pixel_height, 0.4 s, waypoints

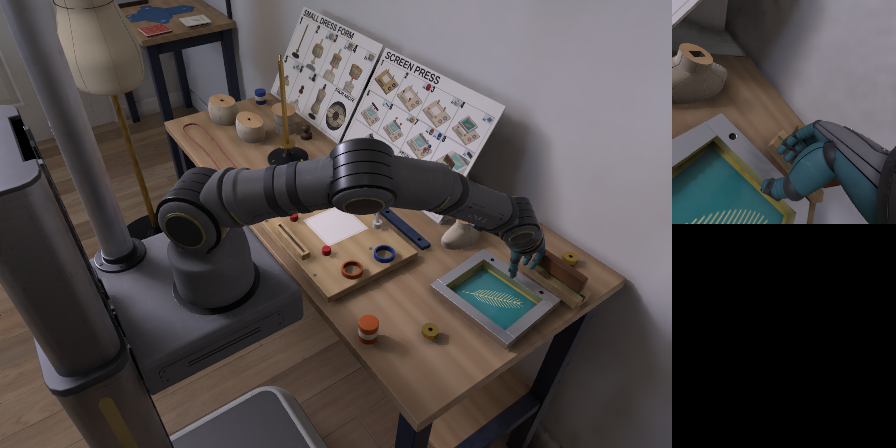R 372 715 716, 0 100 0, 78 0 62, 36, tips 13 15 105, 18 63 105, 3 64 105. Base. Camera 762, 0 64 77, 100 0 0

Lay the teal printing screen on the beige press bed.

R517276023500500500499t500499500i500500500 B500500500
